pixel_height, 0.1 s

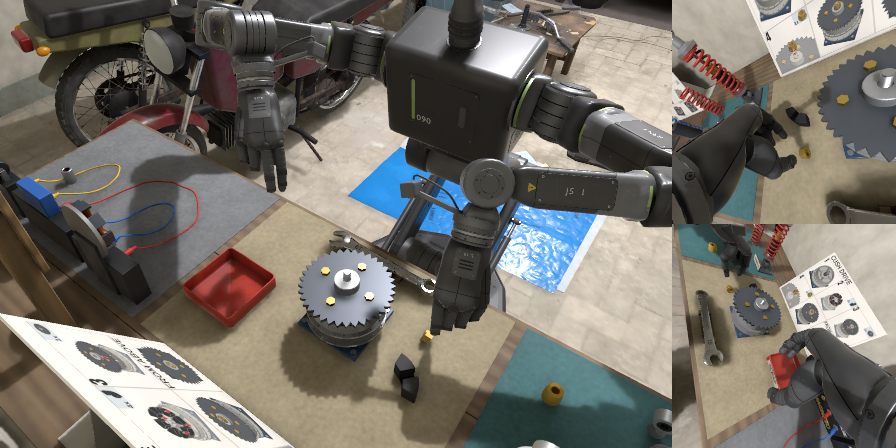R -105 522 655, 0 100 1, 15 1 -99, 58, tips 15 11 124, 24 83 126, 6 83 125, -10 40 66, -21 39 60. L 157 636 436, -7 100 3, 26 -1 97, 17, tips 15 -25 124, 15 -69 125, 6 -44 72, -10 -41 65, -21 -40 58. Base. Camera 713, 0 70 71, 100 0 0

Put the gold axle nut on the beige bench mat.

R274170190500500500501t500500500m500500500r500500500l500500500 L436320066506508514504t500503500i500497500m500500502r500501501l500500502 B500500500
